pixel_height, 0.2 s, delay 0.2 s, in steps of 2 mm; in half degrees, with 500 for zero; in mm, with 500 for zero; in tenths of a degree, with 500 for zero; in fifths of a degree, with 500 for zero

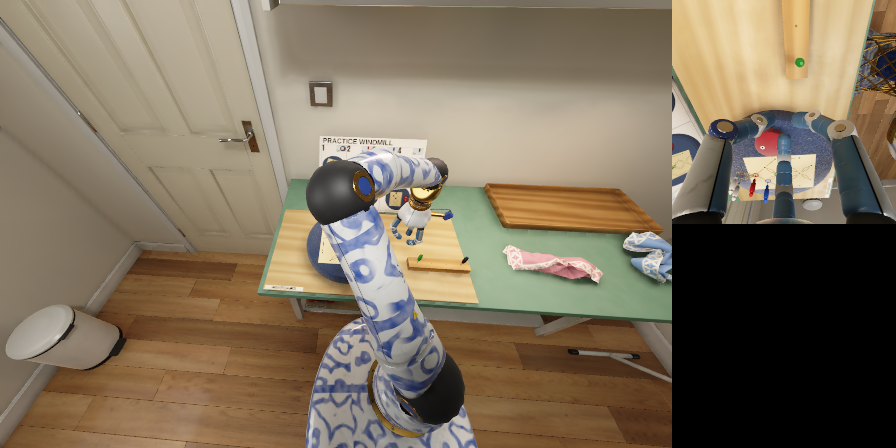R 226 595 442, 0 100 0, -62 0 -79, 23, tips 0 -20 147, 17 10 146, -17 10 147. Base. Head 0 50. Camera 1540, 0 77 64, 100 0 0

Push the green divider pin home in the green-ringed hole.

R418243465500489500501t500501500i499500500m500500500 B500500500 E499500
